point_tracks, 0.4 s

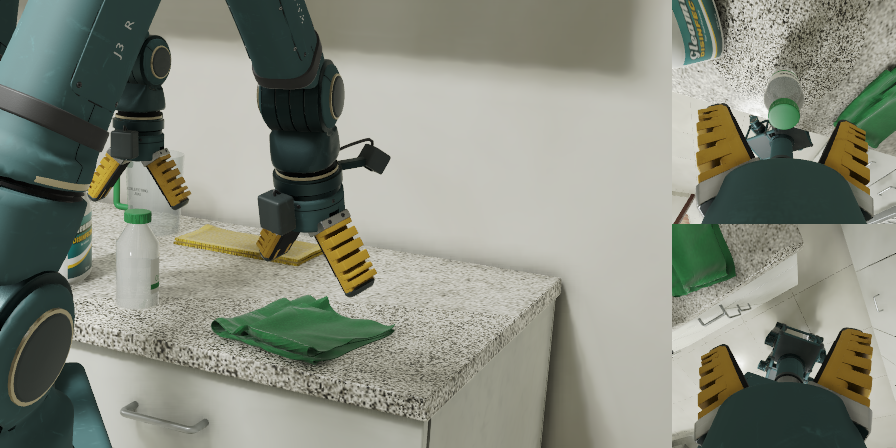R -21 50 1148, 6 89 45, 71 27 -65, 85. L -274 -30 1525, -5 97 22, 97 10 -23, 84. Camera 1357, 5 -97 -23
0: (305.9, 165.8, 1.094)
1: (280.5, 256.2, 1.182)
2: (351.1, 286.7, 1.114)
10: (137.7, 114.9, 1.498)
11: (172.0, 204.8, 1.514)
12: (102.5, 197.6, 1.537)

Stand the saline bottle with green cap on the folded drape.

0: (305.9, 165.8, 1.094)
1: (280.6, 256.2, 1.182)
2: (351.1, 286.7, 1.115)
10: (136.8, 151.9, 1.509)
11: (171.0, 240.7, 1.524)
12: (102.0, 233.0, 1.548)
